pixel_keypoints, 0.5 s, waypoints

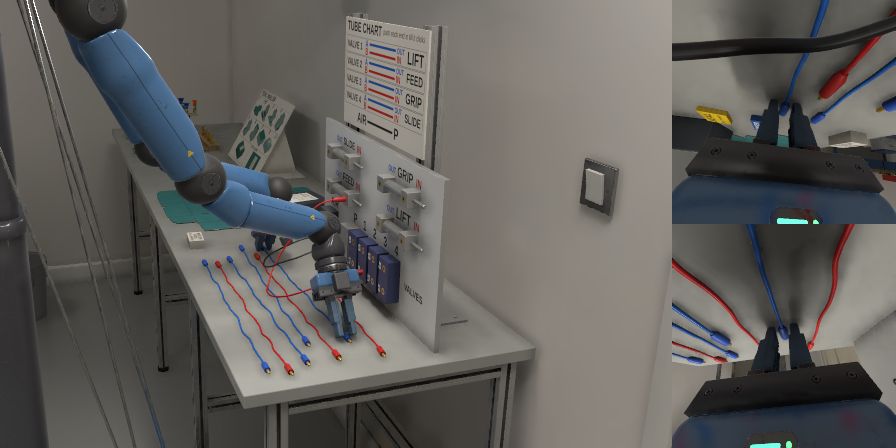R 19 221 1633, 20 95 -25, 92 -10 37, 18. L -196 55 2127, -23 61 76, -92 11 -37, 19. Base. Camera 734, 2 -95 -31

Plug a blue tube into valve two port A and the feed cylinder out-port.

R496575500504659502513657498 L434489500423530502431529499 B500500500
